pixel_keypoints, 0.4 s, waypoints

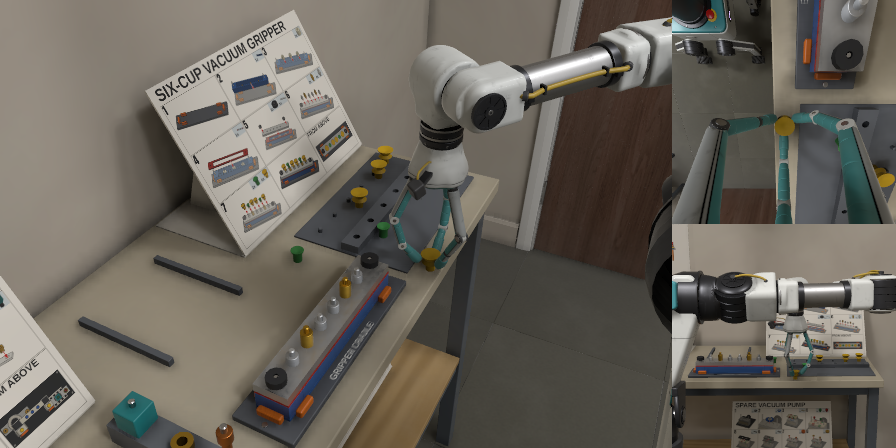R 149 49 1008, 2 81 59, -52 -49 70, 27, tips 0 -19 200, 18 10 199, -18 10 200. Base. Camera 659, -2 -81 -59

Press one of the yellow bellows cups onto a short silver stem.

R599448500599552506587536494t500509497i490494496m511494496 B500500500
